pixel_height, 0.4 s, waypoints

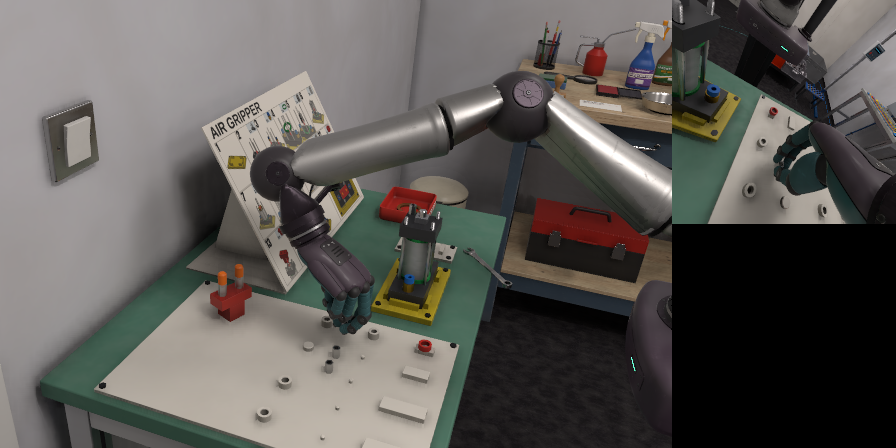R 45 551 764, 0 100 0, 85 0 -53, 1, tips 15 39 123, 24 55 125, 7 54 125, -10 41 57, -22 41 51. Base. Camera 588, 3 46 89, 100 -6 0

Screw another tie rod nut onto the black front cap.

R367251127499518500499t500507498i498495498m499497499r500500500l500500500 B500500499
